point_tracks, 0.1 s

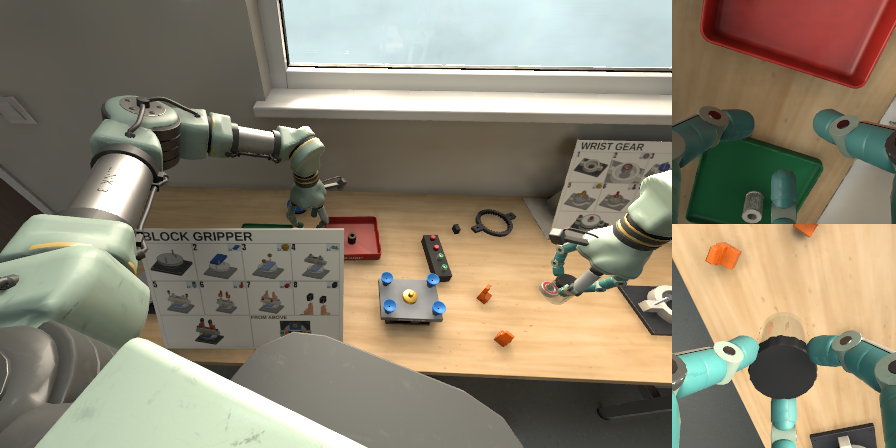R 473 118 536, -1 65 76, 74 -50 44, 37, tips 0 -27 146, 22 12 146, -24 14 146. L -70 -8 755, 1 65 76, 75 50 -44, 44, tips 0 30 147, 26 -15 146, -26 -15 146. Base. Head 21 49. Camera 1522, 0 -66 -75
0: (617.5, 246.5, 0.445)
1: (564.3, 290.2, 0.524)
2: (574.4, 273.2, 0.549)
3: (0.000, -0.027, 0.146)
4: (0.022, 0.012, 0.146)
5: (-0.024, 0.014, 0.146)
10: (306.6, 188.5, 0.664)
11: (318.4, 226.0, 0.741)
12: (302.4, 214.8, 0.769)
13: (0.000, 0.030, 0.147)
14: (0.026, -0.015, 0.146)
15: (-0.026, -0.015, 0.146)
base: (0.000, 0.000, 0.000)
head: (0.369, 0.849)

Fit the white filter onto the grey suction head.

0: (617.7, 246.6, 0.445)
1: (565.8, 287.9, 0.527)
2: (573.2, 275.3, 0.545)
3: (-0.001, -0.003, 0.135)
4: (-0.003, -0.004, 0.130)
5: (0.002, -0.004, 0.131)
10: (280.4, 189.9, 0.663)
11: (294.9, 227.5, 0.739)
12: (279.5, 216.1, 0.768)
15: (-0.027, -0.016, 0.146)
